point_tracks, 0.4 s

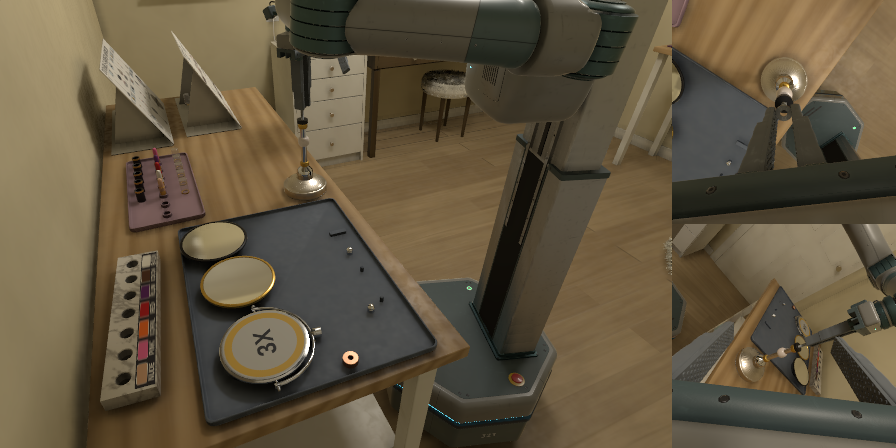R -11 -484 1203, 20 81 -55, -57 -36 -74, 128. L -83 -299 1045, -1 81 58, 43 -52 74, 19. Base. Camera 614, 0 -81 -58
0: (323.2, 28.9, 1.270)
1: (345.4, 68.8, 1.258)
2: (315.2, 34.4, 1.149)
10: (299.4, 50.5, 0.975)
11: (305.4, 99.2, 1.059)
12: (297.5, 104.1, 1.031)
base: (0.000, 0.000, 0.000)

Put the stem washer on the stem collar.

0: (323.2, 28.9, 1.269)
1: (345.4, 68.9, 1.258)
2: (315.2, 34.4, 1.149)
10: (299.5, 54.4, 0.982)
11: (303.5, 103.7, 1.059)
12: (299.6, 106.3, 1.044)
